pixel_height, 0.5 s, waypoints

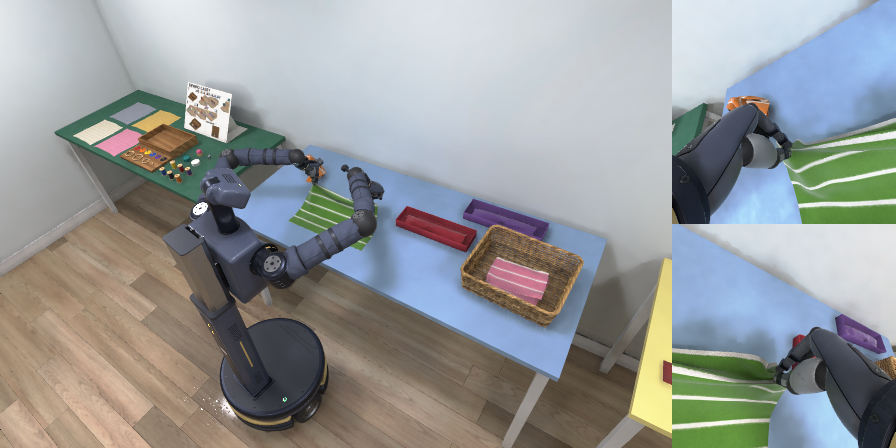R 35 1201 1401, -9 100 -1, 80 8 59, 0, tips 14 38 125, 17 51 126, 6 44 66, -10 42 59, -21 41 54. L -223 1208 1585, 2 100 -9, -34 -8 -94, 0, tips 10 -42 124, 17 -52 126, 7 -45 62, -10 -43 56, -22 -42 51. Base. Camera 1336, -7 69 72, 99 10 0

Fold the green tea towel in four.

R378198100502503498500t502514496i501489496m500501497r500501498l500501498 L323180097502496500500t506487496i502513496m500500501r500500500l500500500 B500500500
